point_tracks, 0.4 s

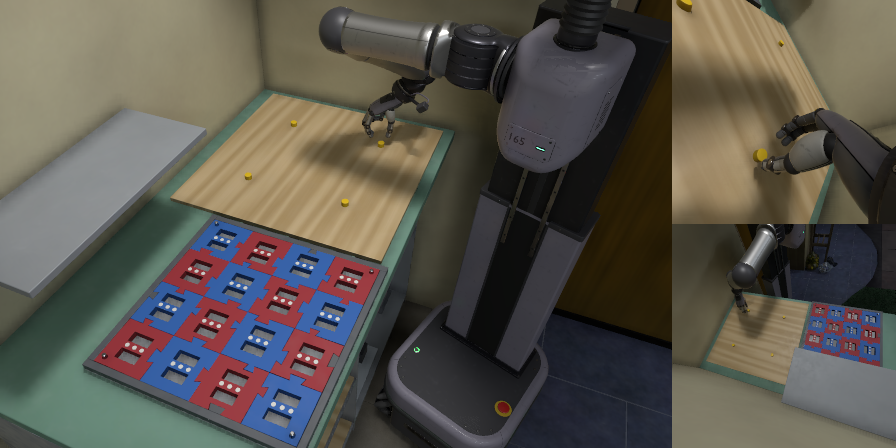R 116 -243 1394, -1 73 69, -100 -4 3, 31, tips 12 17 107, 18 61 105, 4 60 106, -8 34 54. Base. Camera 1655, 0 -73 -69
0: (381.7, 91.6, 1.311)
1: (388.1, 132.3, 1.393)
2: (369.0, 131.7, 1.394)
3: (0.012, 0.017, 0.107)
4: (0.018, 0.061, 0.105)
5: (0.004, 0.060, 0.106)
6: (-0.008, 0.034, 0.054)
base: (0.000, 0.000, 0.000)

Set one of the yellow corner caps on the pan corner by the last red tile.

0: (382.6, 100.6, 1.325)
1: (390.2, 140.4, 1.407)
2: (369.3, 139.8, 1.409)
3: (0.012, 0.015, 0.105)
4: (0.020, 0.064, 0.105)
5: (0.005, 0.063, 0.106)
6: (-0.008, 0.034, 0.056)
